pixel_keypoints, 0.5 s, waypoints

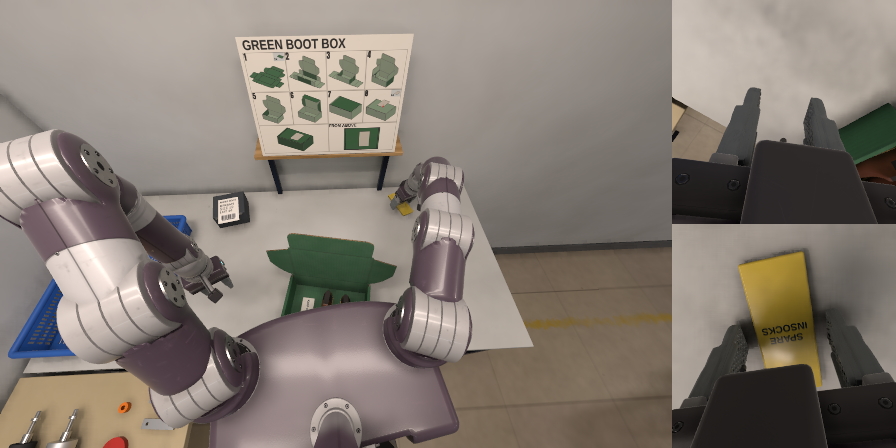R 276 -91 1038, -10 36 93, 90 -36 24, 71. L -334 183 705, 1 55 84, 85 -44 28, 41. Base. Head -11 57. Camera 839, 0 -54 -84

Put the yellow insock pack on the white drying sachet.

R574446503560469509566465496 L365569500 B500500500
